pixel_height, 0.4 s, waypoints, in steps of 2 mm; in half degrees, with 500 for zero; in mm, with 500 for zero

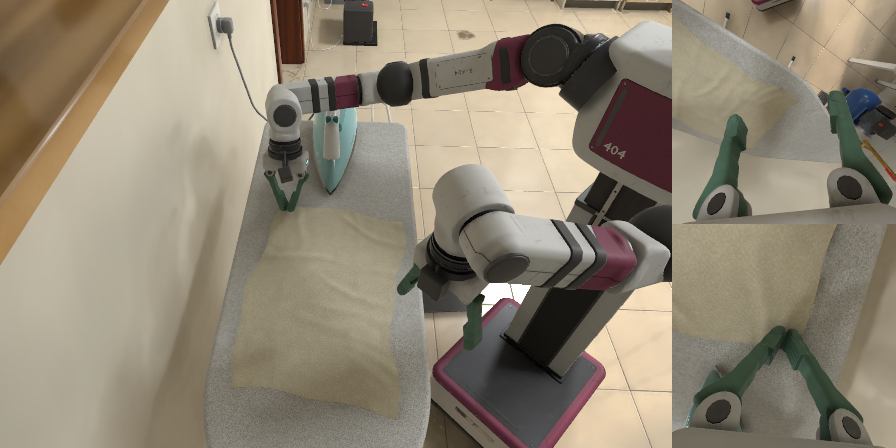R -104 736 713, -2 97 -25, -98 3 17, 0. L 140 562 342, 0 100 0, 68 0 -74, 100. Camera 1642, 0 75 67, 100 0 0

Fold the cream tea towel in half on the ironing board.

R281201454500500500528 L438309540
